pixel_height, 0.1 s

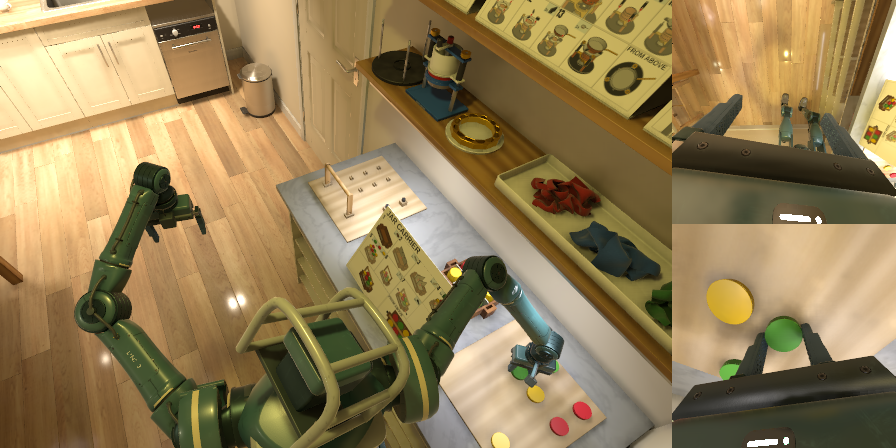R 588 1252 406, 0 100 0, -95 0 30, 48. L -404 857 634, 0 100 0, 97 0 23, 110. Base. Camera 1274, 1 79 62, 100 -1 0

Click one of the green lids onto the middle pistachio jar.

R520368029500500500490
